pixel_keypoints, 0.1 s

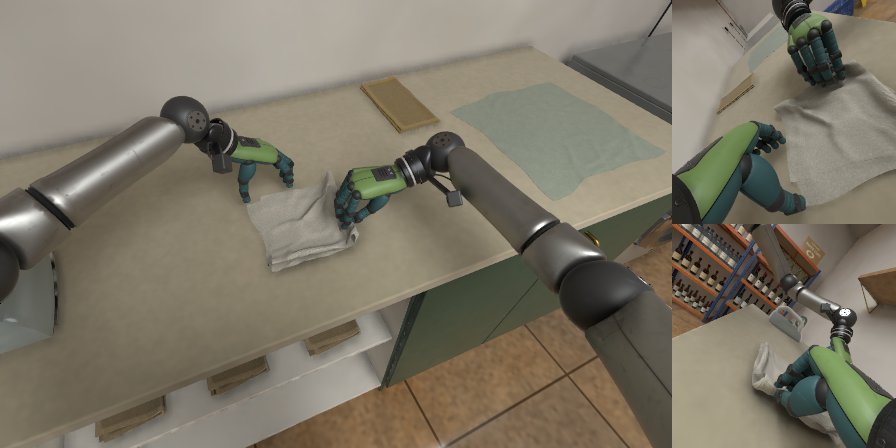R 22 -5 678, -48 66 58, -83 -13 -53, 0, tips 14 39 124, 22 50 126, 2 48 125, -13 47 122, -28 48 109. L -145 -74 732, 0 64 77, -86 40 -33, 80, tips 15 1 124, 21 -94 125, 4 -94 125, -12 -94 122, -27 -92 108. Camera 547, 0 -64 -77

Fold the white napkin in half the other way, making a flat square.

R543427500515496502505494498t507539478i496476487m503490494r500501500l500501500 L422383510411463510451439507t500500500i500501500m500500500r500500500l499498499
